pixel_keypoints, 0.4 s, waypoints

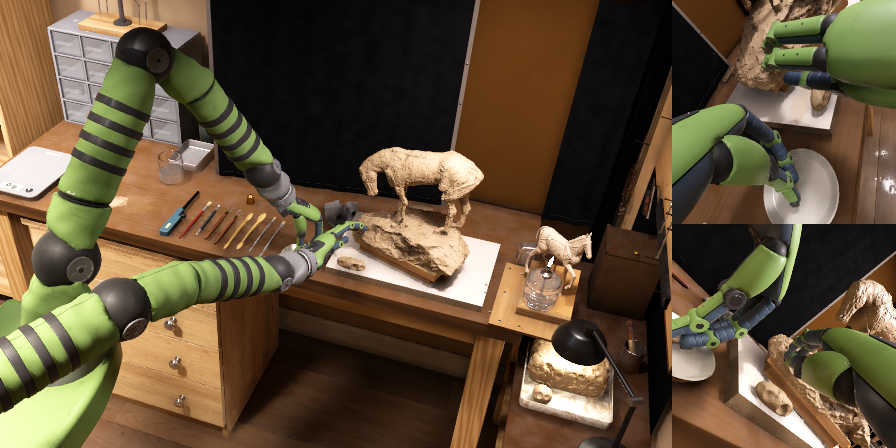R 21 101 1658, 53 44 73, 36 -89 27, 23, tips 31 103 118, 25 138 132, 5 144 139. L -87 64 1724, -13 82 55, -91 12 -41, 5, tips 15 -31 147, 23 -50 143, 6 -51 143. Camera 1895, 5 -80 -59

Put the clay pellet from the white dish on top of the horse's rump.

R480532500506574501511553499t500499500i499500500m500500500 L469474499459538500467536498t500498500i500502499m500500500
